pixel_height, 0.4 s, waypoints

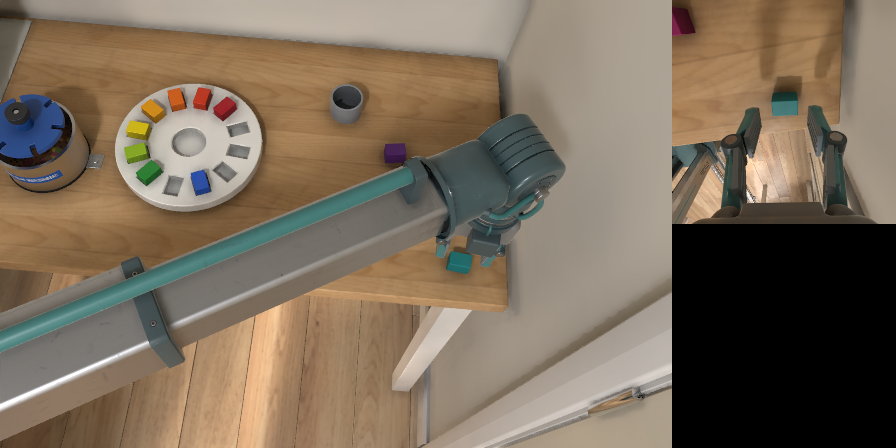R 200 747 320, 0 100 0, 98 0 -21, 48. Base. Camera 801, 3 90 43, 100 -4 0

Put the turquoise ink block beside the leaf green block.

R460257029500499500500 B500500500
